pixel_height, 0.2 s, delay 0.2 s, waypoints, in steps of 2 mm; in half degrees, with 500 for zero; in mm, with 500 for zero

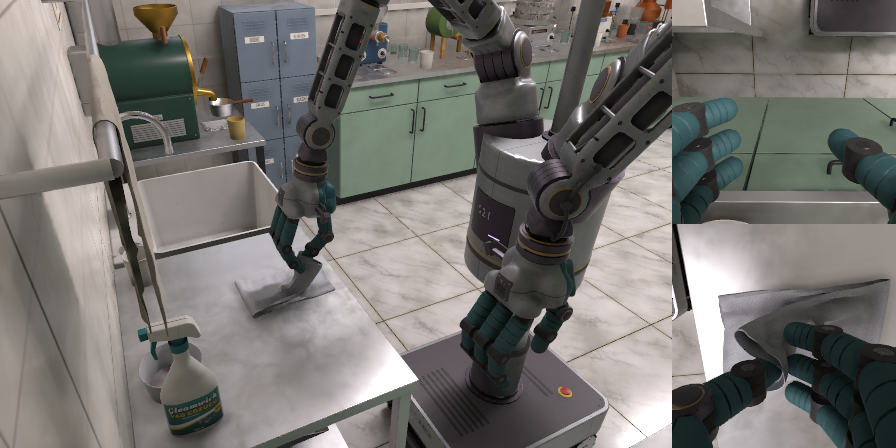R -99 742 1057, -14 99 -7, -89 -16 -42, 0, tips 0 -15 230, 37 12 233, 0 14 234, -37 13 234. L 339 687 660, 0 100 0, 90 0 43, 95, tips 0 63 232, 37 -61 234, 0 -60 235, -37 -60 235. Camera 1695, 0 52 86, 100 0 0

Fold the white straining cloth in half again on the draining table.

R298257475503500495499t500501500i500501500m500497499r500500500 L514351504500500500501t500500500i500500500m500500500r500500500
